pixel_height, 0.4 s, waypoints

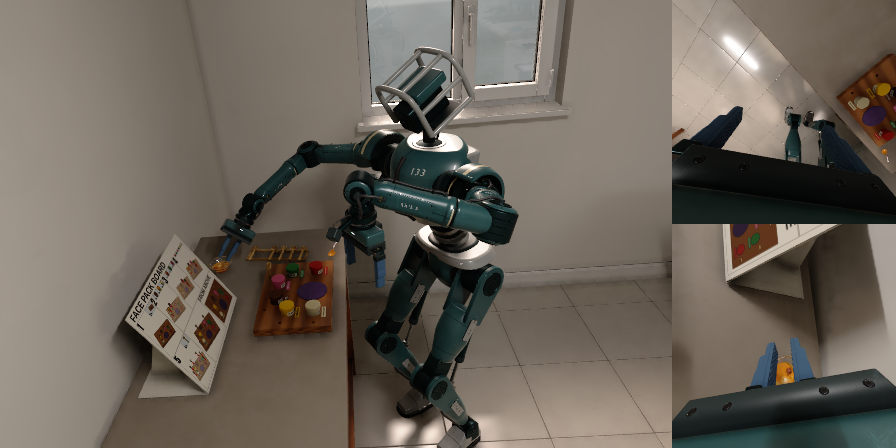R -472 923 1539, -53 70 -48, -76 -64 -9, 20. L 8 666 1000, 0 100 0, -51 0 86, 110. Base. Camera 1017, -4 47 88, 100 9 0

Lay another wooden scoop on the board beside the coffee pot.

R237249069466506460500 L364269351 B500500500
